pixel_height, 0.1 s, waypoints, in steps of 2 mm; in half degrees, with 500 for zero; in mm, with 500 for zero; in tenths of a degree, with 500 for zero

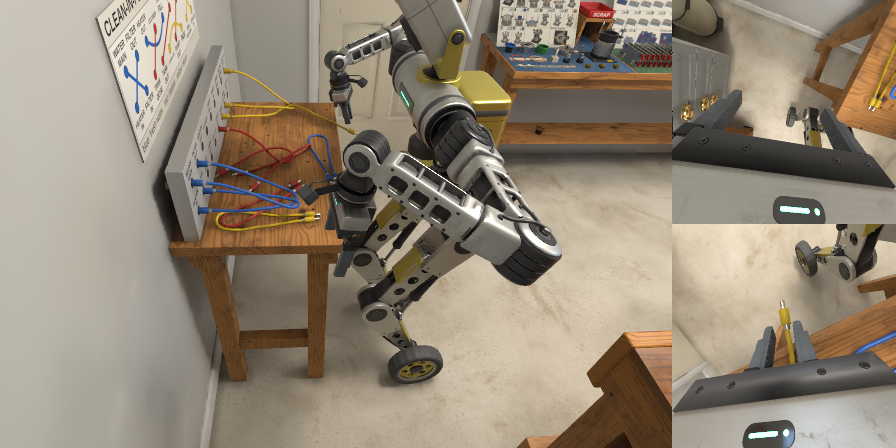R 79 774 1374, 27 96 -5, -20 0 -98, 26. L 24 578 550, -19 98 -3, -15 0 99, 110. Base. Camera 1590, 3 69 73, 100 -4 0

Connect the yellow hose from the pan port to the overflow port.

R350129386500500501500 L334245506500500499500 B500500500
